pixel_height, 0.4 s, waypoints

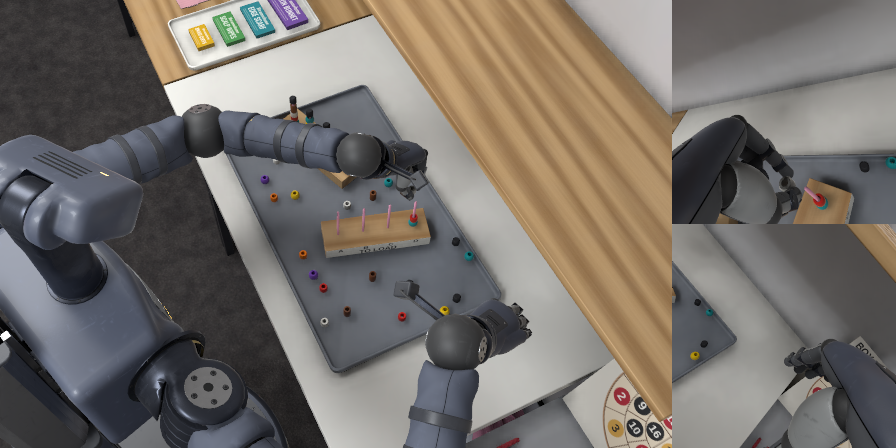R 208 1049 433, 0 100 0, 73 0 68, 96, tips 15 -12 123, 21 106 124, 4 106 125, -13 107 122, -28 104 102. L 139 1149 781, 17 98 -8, -59 4 -81, 3, tips 15 -33 124, 16 -58 126, 6 -44 67, -10 -42 59, -21 -40 54. Camera 1301, 0 85 52, 100 1 0

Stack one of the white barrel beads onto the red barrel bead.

R477341253 L418194142501500499497t501495499i501506498m500500501r500500500l500500500
